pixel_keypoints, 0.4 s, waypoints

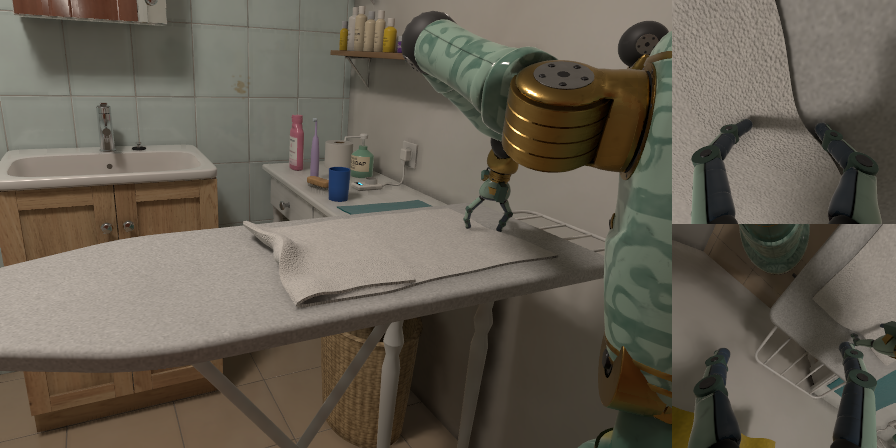R 449 -103 797, -5 95 32, -94 -15 31, 83, tips 0 -50 96, 0 49 97. L 286 3 962, -12 87 48, 99 10 8, 50, tips 0 31 96, 0 -30 97. Camera 1195, 5 -94 -33

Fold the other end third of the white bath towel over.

R796287500814408500743398500 L663418501660505501632500502t500486500i500500501
